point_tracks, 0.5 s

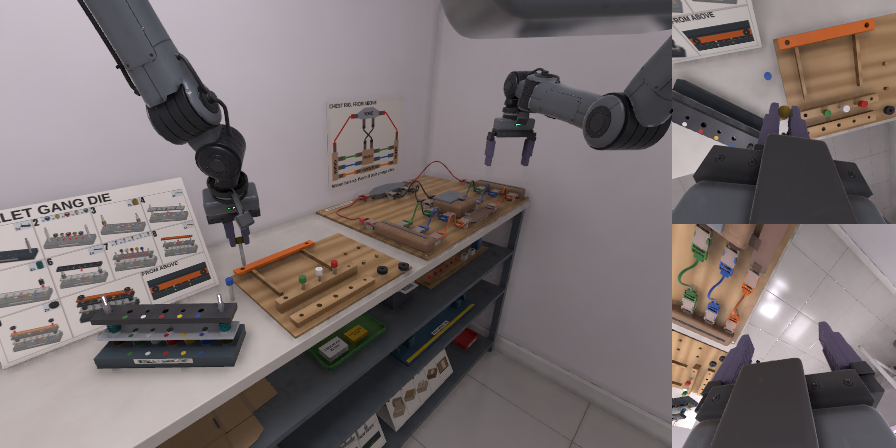R 506 -186 969, 2 92 40, 100 1 -8, 94. L -202 28 679, -8 69 72, 95 -17 27, 16. Base. Camera 490, -2 -92 -40
0: (513.5, 118.1, 0.921)
1: (485.7, 160.4, 0.974)
2: (525.6, 160.3, 0.965)
10: (229.1, 192.5, 0.593)
11: (246.9, 234.6, 0.684)
12: (228.9, 237.9, 0.674)
base: (0.000, 0.000, 0.000)

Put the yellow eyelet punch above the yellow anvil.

0: (513.5, 118.1, 0.921)
1: (485.7, 160.5, 0.974)
2: (525.6, 160.3, 0.965)
10: (169.1, 229.8, 0.505)
11: (197.5, 257.1, 0.612)
12: (186.3, 258.3, 0.609)
